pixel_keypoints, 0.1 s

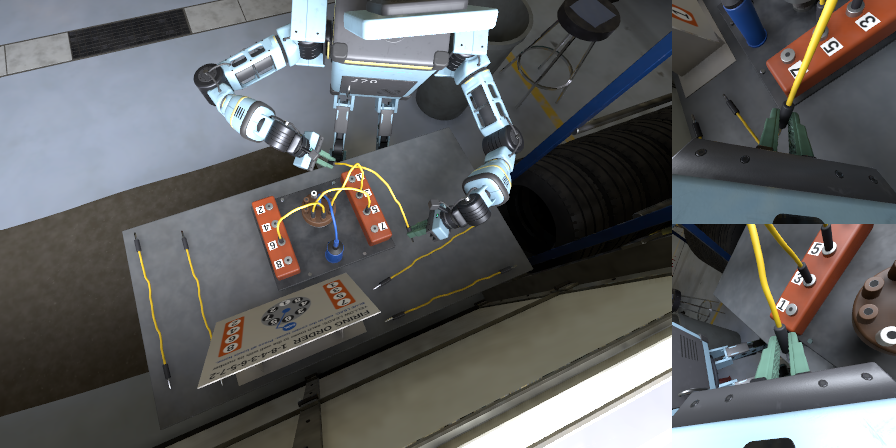R -20 -205 1050, 67 22 71, -33 94 2, 14. L 248 25 1030, -68 32 66, 31 -69 65, 14. Base. Camera 1071, 6 -33 -94

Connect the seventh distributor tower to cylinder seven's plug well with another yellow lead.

R446399483480417466478426464 L601486497564498479564505488 B500500500
